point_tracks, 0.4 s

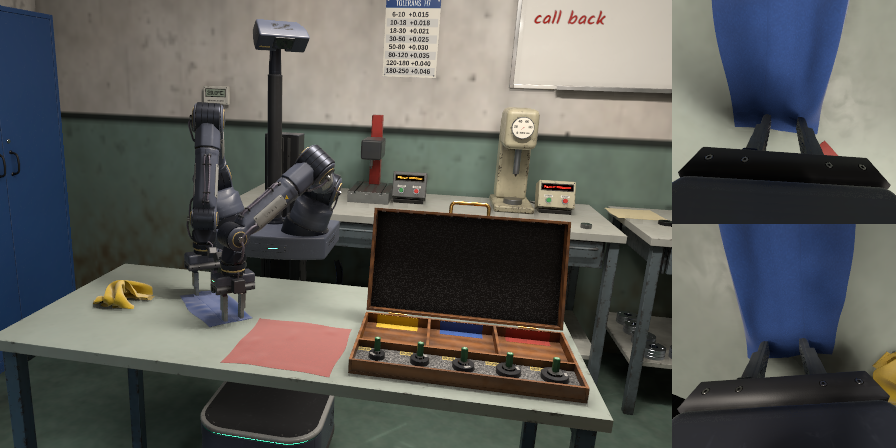R -401 202 1706, -5 97 23, -84 9 -54, 43. L -283 249 1531, -5 97 23, 84 -9 54, 36. Base. Camera 636, 3 -97 -24
0: (203.6, 251.3, 1.678)
1: (213.7, 287.3, 1.723)
2: (193.9, 290.5, 1.690)
10: (232.1, 272.3, 1.503)
11: (241.4, 312.1, 1.546)
12: (222.2, 315.7, 1.515)
base: (0.000, 0.000, 0.000)

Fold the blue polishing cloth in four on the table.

0: (203.5, 252.4, 1.679)
1: (213.0, 288.5, 1.724)
2: (194.0, 291.4, 1.691)
10: (232.3, 272.9, 1.504)
11: (240.8, 312.8, 1.545)
12: (223.0, 316.2, 1.517)
